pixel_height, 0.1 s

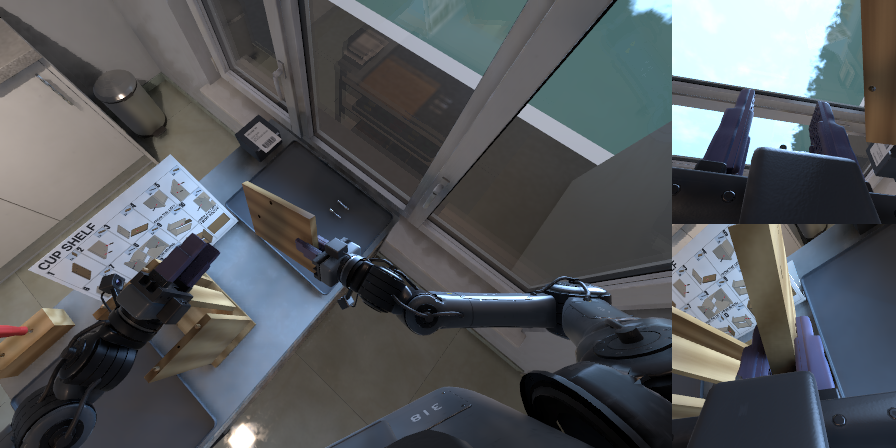R -68 627 174, -73 42 54, 68 39 62, 20. L -219 462 117, 59 0 81, 0 100 0, 47. Base. Camera 945, 0 94 33, 100 0 0

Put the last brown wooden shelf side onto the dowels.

R303238332491506514480 L202247484 B500500500
